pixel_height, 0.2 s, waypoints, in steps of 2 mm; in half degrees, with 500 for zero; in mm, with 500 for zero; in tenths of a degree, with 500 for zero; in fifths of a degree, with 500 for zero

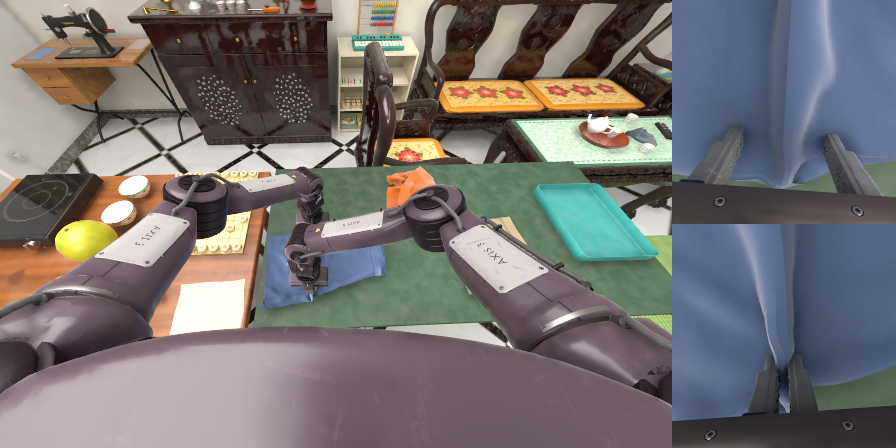R -78 741 223, 0 100 1, 100 0 1, 8. L -78 741 420, 0 100 0, -100 0 -1, 72. Base. Head 2 58. Camera 1518, 0 84 53, 100 0 0

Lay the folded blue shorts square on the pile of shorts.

R312286386499500500497 L314235386500500500494 B500500500 E500500
